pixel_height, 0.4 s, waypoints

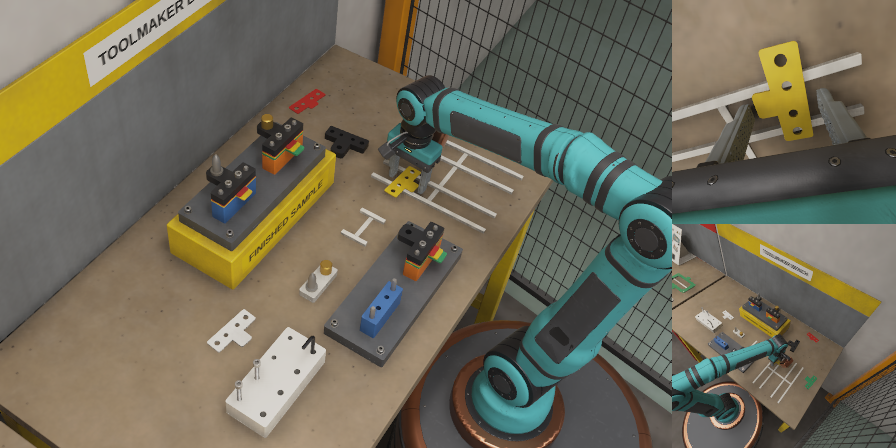R 241 1274 1241, 0 100 0, -79 0 61, 66. Camera 1292, 5 76 65, 100 -7 0

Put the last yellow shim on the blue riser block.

R407179014
